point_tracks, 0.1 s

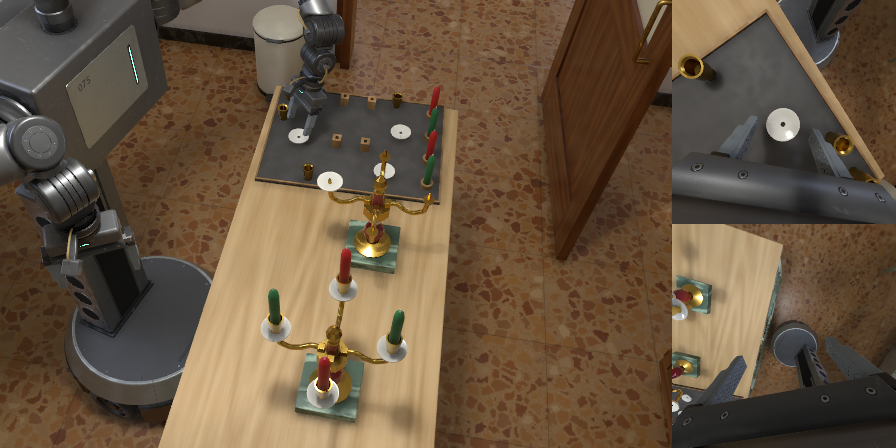R -398 79 1134, -4 61 79, -94 25 -23, 110. L -102 -281 1863, -27 70 66, -55 -67 49, 72. Base. Camera 2200, 4 -61 -79
0: (79.4, 226.5, 1.039)
1: (137.2, 259.8, 1.149)
2: (58.1, 280.1, 1.119)
10: (308.8, 85.0, 1.784)
11: (289.6, 111.6, 1.886)
12: (307.1, 131.5, 1.841)
base: (0.000, 0.000, 0.000)

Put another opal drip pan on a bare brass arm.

0: (79.3, 226.8, 1.039)
1: (137.1, 260.0, 1.149)
2: (58.1, 280.4, 1.119)
10: (308.5, 85.4, 1.786)
11: (289.5, 112.0, 1.888)
12: (307.0, 131.8, 1.842)
